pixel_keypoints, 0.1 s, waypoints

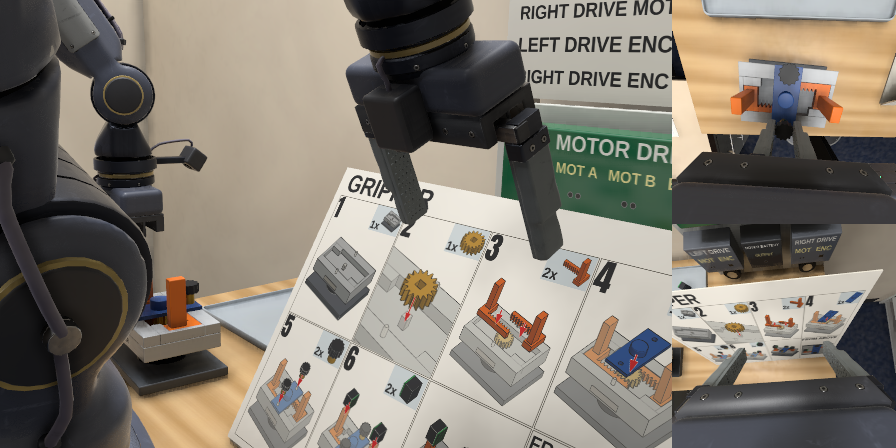R 93 -3 507, 32 83 46, 61 19 -77, 110. L -244 71 882, -2 97 22, 56 20 -81, 24. Base. Camera 379, 1 -98 -22

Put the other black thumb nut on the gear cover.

R588246503570468501713519500 L291444500299595511292589490 B500500500
